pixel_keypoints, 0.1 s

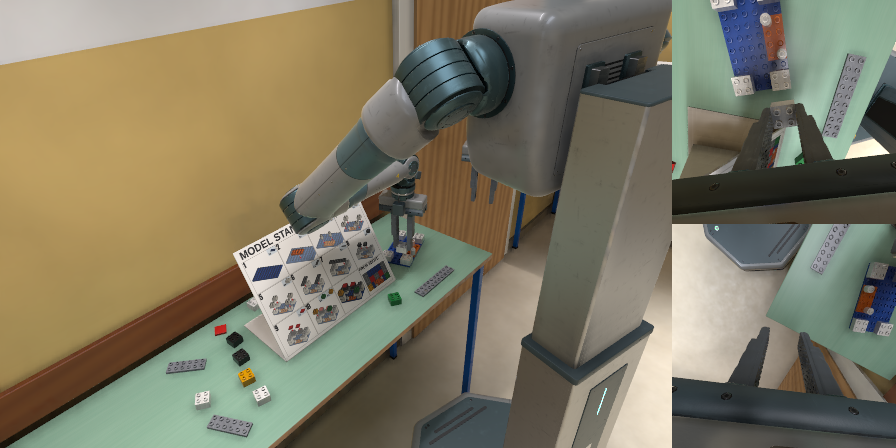R 432 -78 1302, 8 85 52, -89 -17 41, 39. L 201 60 1324, 8 86 51, 90 16 -41, 30. Base. Camera 853, -8 -85 -52

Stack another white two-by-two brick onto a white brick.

R648403500654461501636457499 L568482531572533535566531525 B500500500
